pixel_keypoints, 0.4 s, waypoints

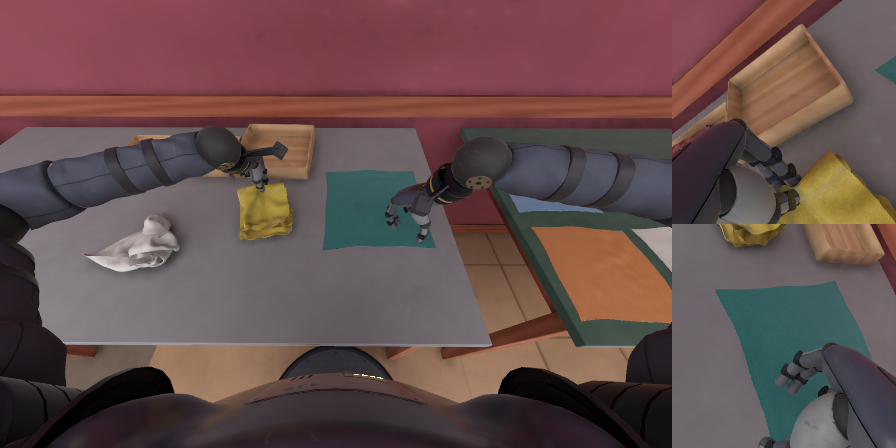R 163 14 513, 16 73 67, -59 -47 65, 52, tips 15 13 124, 24 80 126, 6 80 125, -10 40 66, -22 39 59. L -203 -108 615, 0 57 82, 10 81 -57, 0, tips 14 -37 125, 24 -48 125, 6 -50 126, -10 -43 56, -22 -42 51. Base. Head 0 54. Camera 522, 0 -58 -81

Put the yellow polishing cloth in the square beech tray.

R573442501582519505559498496t500500500i500500500r500500500l501500500 L414327619427382617428375612t502485495i498505498m500507496r500500500l501501501 B500500500
